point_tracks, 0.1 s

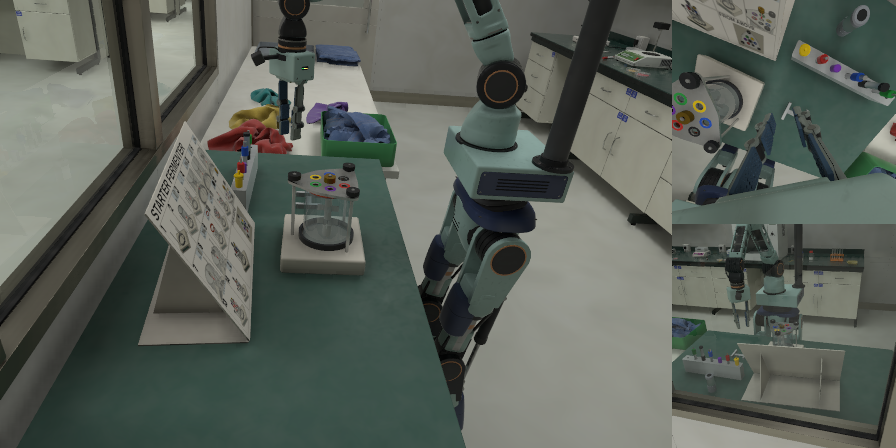R -111 -232 1196, -7 86 50, -67 -41 61, 33. Base. Camera 642, 8 -86 -50
0: (290.3, 76.9, 1.136)
1: (295.8, 130.4, 1.179)
2: (282.2, 124.0, 1.212)
base: (0.000, 0.000, 0.000)

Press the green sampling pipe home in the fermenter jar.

0: (279.8, 72.6, 1.173)
1: (286.0, 124.4, 1.218)
2: (271.7, 118.6, 1.248)
